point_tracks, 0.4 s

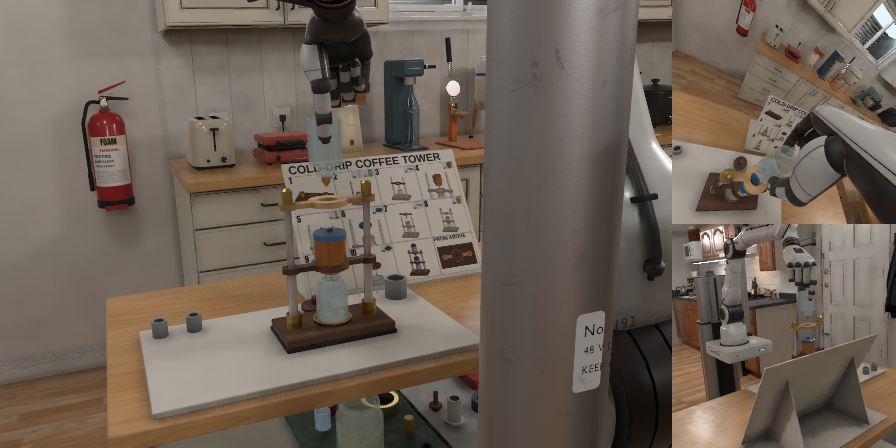R -18 -158 1003, 4 96 26, 1 -26 97, 31, tips 21 30 177, 22 101 178, 9 64 90, -15 60 80, -31 59 72. Camera 466, -4 -97 -25
0: (321.2, 50.6, 0.971)
1: (323.9, 128.5, 0.978)
2: (324.7, 125.0, 1.027)
3: (0.021, 0.030, 0.177)
4: (0.022, 0.101, 0.178)
5: (0.009, 0.064, 0.090)
6: (-0.015, 0.060, 0.080)
7: (-0.031, 0.059, 0.072)

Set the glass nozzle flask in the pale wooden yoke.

0: (322.1, 68.4, 0.973)
1: (324.8, 145.3, 0.986)
2: (325.4, 142.6, 1.021)
3: (0.023, 0.048, 0.174)
4: (0.024, 0.085, 0.174)
6: (-0.015, 0.061, 0.080)
